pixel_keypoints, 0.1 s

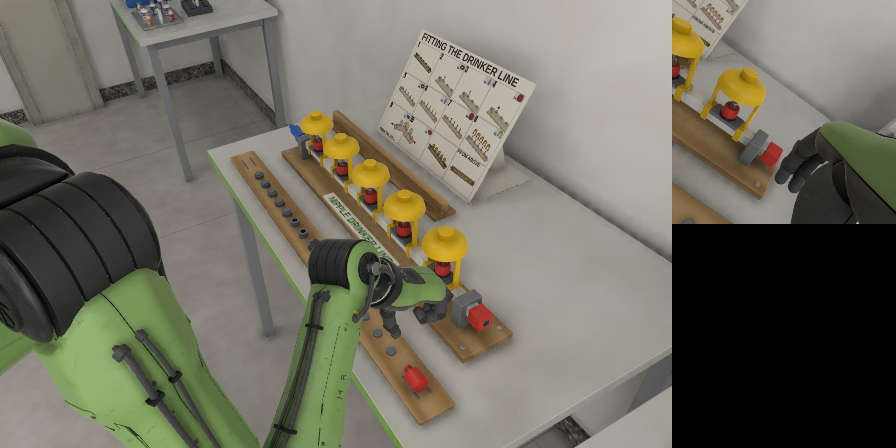R 116 145 807, 12 74 66, 87 -40 29, 48, tips 15 15 124, 24 78 125, 6 78 125, -10 40 66. Base. Camera 786, -7 -77 -63

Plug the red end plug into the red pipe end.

R575573509556670507595638509t500500500i500500500r500500500 B500500500
